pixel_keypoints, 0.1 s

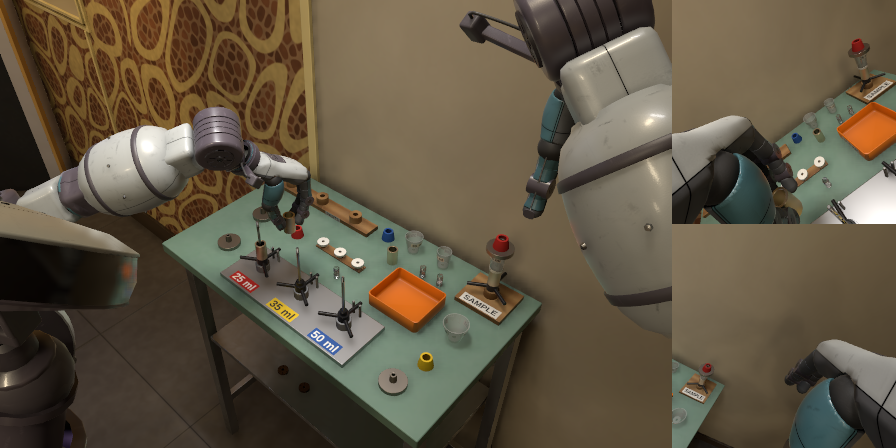R 269 -53 669, 2 77 63, 75 -43 50, 119, tips 21 -13 152, 30 130 154, 6 130 155. L -94 -14 1179, 2 77 64, -75 43 -50, 16, tips 21 -38 153, 34 -73 155, 8 -76 155. Base. Camera 934, -2 -77 -63

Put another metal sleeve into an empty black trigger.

R760284500698467500765396500t500500500 L454426477453504481462498475t500494499i499503499m500502499 B500500500
